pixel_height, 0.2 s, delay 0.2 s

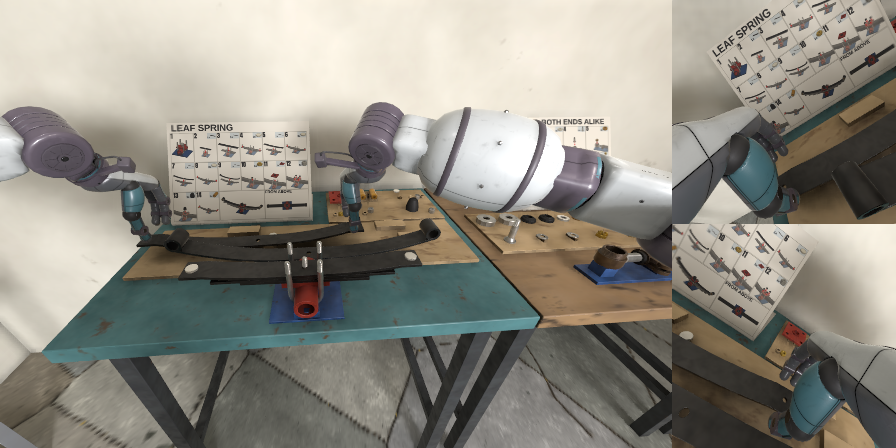R 39 322 566, 0 100 0, -9 0 100, 54, tips 22 21 153, 30 95 154, 6 96 154. L -433 321 525, 0 100 0, 9 0 -100, 54, tips 21 -21 153, 30 -95 154, 6 -95 154. Base. Head -4 31. Camera 404, 0 52 86, 100 0 0

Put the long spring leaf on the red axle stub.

R350220067500496500501t500500500i500501500m500499500 L154233066500497500501t500500500i500500500m500500500 B500500500
